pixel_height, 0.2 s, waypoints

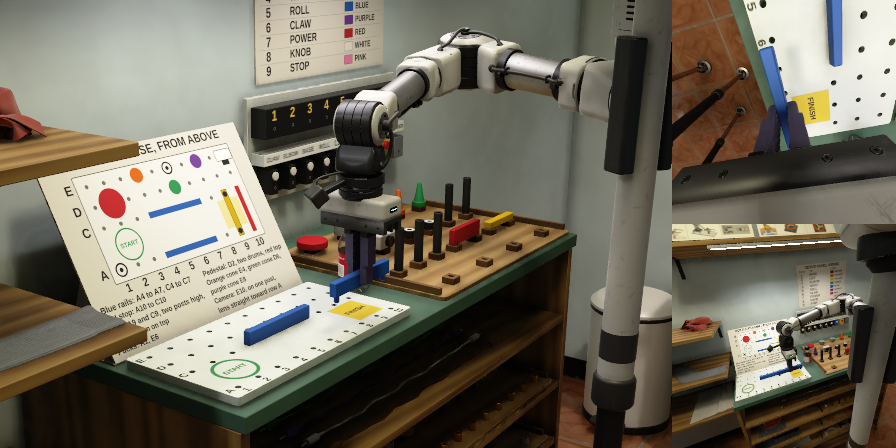R 39 474 1427, 1 100 0, -81 1 59, 11. Base. Camera 568, 0 27 96, 100 -1 0

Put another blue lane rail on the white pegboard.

R338284092500500501489
